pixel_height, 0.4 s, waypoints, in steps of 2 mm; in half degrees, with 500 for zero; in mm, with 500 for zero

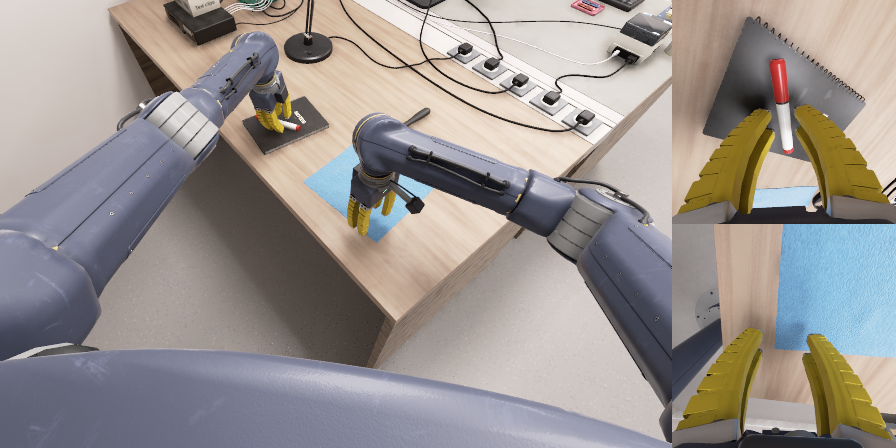R 77 669 433, 0 100 0, 71 0 70, 55. L -160 689 772, 8 97 21, 35 -22 91, 29. Camera 1470, 0 85 53, 100 0 0

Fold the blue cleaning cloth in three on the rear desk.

R369217401500500500499 L281118413500500500518
